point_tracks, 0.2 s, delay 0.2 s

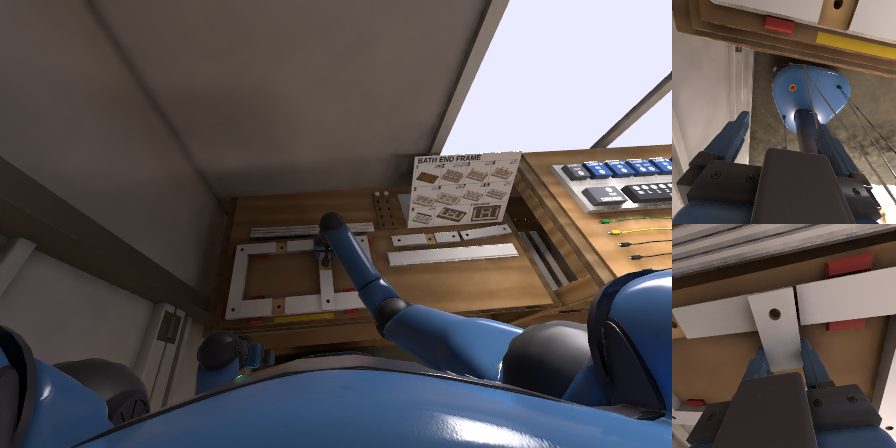R -44 119 914, -14 53 83, 99 0 17, 45. L -230 376 660, 0 56 83, 100 -6 4, 94. Base. Head -4 56. Camera 1682, 0 -56 -83
0: (327.1, 239.3, 0.813)
1: (315.1, 254.5, 0.908)
2: (331.9, 254.1, 0.919)
10: (236.8, 355.1, 0.560)
11: (272.5, 357.6, 0.662)
12: (230.7, 361.2, 0.658)
base: (0.000, 0.000, 0.000)
head: (-0.073, 0.978)

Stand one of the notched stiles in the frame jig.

0: (328.1, 239.4, 0.819)
1: (317.6, 255.5, 0.913)
2: (331.8, 255.2, 0.922)
10: (237.0, 355.0, 0.560)
11: (272.7, 357.6, 0.662)
12: (230.9, 361.2, 0.658)
